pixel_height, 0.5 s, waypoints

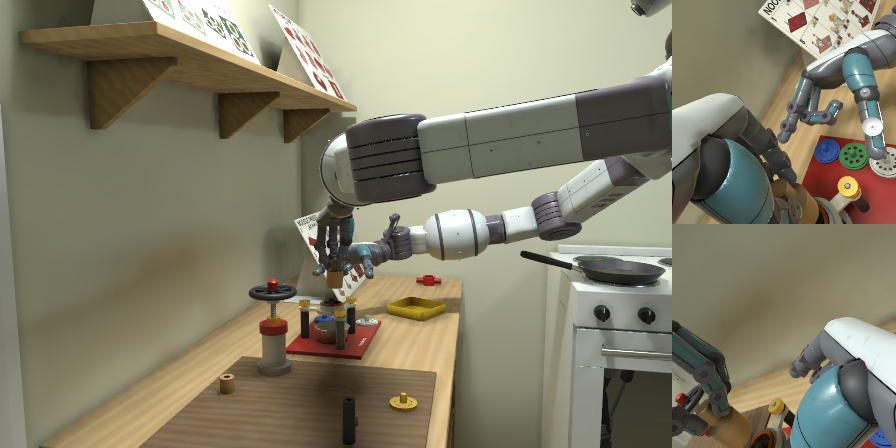R 16 296 1417, -23 31 -92, -97 0 24, 82, tips 21 -13 152, 22 126 154, 9 54 93. L -2 250 1328, 0 100 0, 52 0 -85, 12, tips 22 -41 153, 30 -74 155, 6 -72 154. Base. Camera 457, 0 12 99, 100 1 0

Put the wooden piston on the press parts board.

R342268170524500494488t500510502i499492502m500500500 L337264210500501500488t501490497i499507498m500503499 B500500500
